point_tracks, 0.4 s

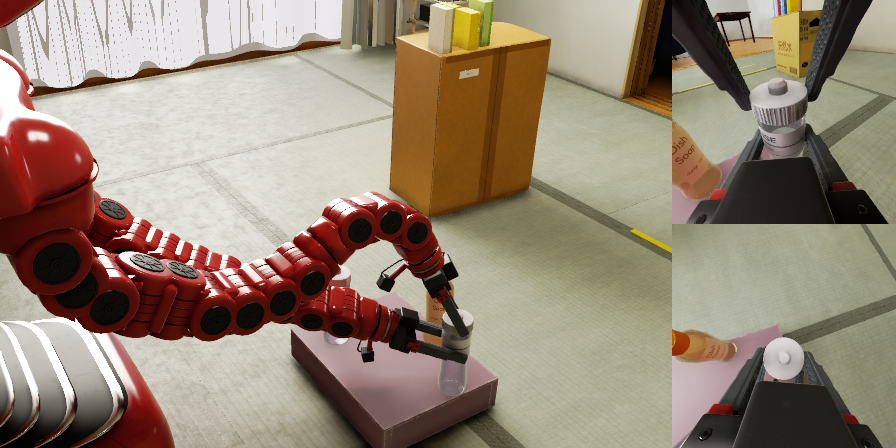R 226 177 1419, 46 74 49, 12 49 -86, 56. L 231 234 1452, 93 30 20, 3 49 -87, 53. Camera 1100, 1 -87 -49
0: (431.1, 272.1, 1.360)
1: (451.6, 306.0, 1.452)
2: (462.1, 330.5, 1.386)
10: (398.6, 328.7, 1.428)
11: (459.6, 358.5, 1.420)
12: (453.3, 334.0, 1.484)

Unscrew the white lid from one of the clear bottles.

0: (439.7, 281.2, 1.336)
1: (443.6, 309.7, 1.442)
2: (469.9, 326.6, 1.397)
10: (398.1, 328.5, 1.428)
11: (459.0, 355.9, 1.424)
12: (453.5, 334.8, 1.479)
